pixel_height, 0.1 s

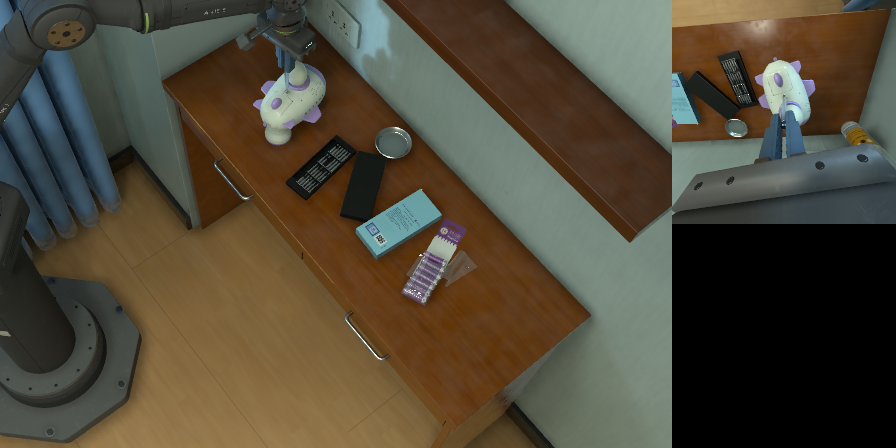R -35 1477 1092, 0 100 -1, -76 0 64, 8. Camera 1701, 4 89 45, 100 -4 0

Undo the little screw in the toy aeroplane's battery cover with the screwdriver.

R286063223501498500499
